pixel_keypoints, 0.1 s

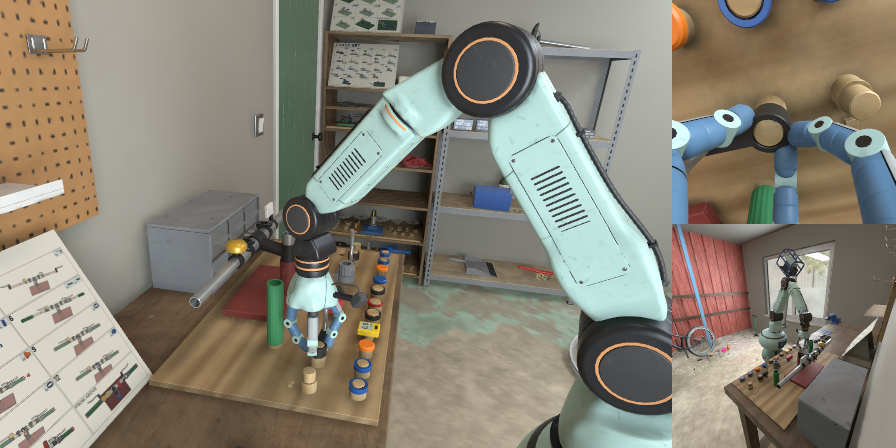R -43 225 783, -1 96 29, -83 15 -54, 21, tips 0 -33 146, 8 7 143, -9 7 143. Base. Camera 1410, 5 -94 -34

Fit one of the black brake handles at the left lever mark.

R475589498481675492469682503t500526489i480486484m520486484 B500500500
